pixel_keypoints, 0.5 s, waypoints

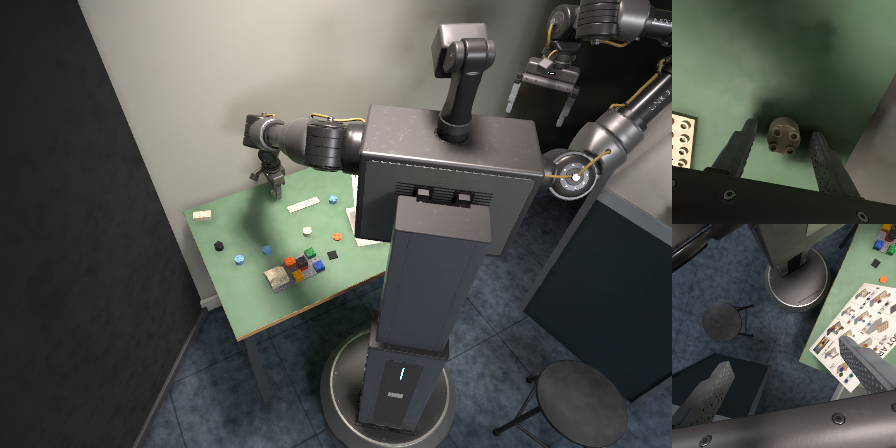R 484 -268 1089, -11 78 61, -89 -35 29, 110. L -242 -130 1773, -1 65 76, -52 -65 55, 54. Base. Camera 2022, 1 -65 -76

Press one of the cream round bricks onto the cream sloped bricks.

R716261500 L436416500437447492440453509 B500500500
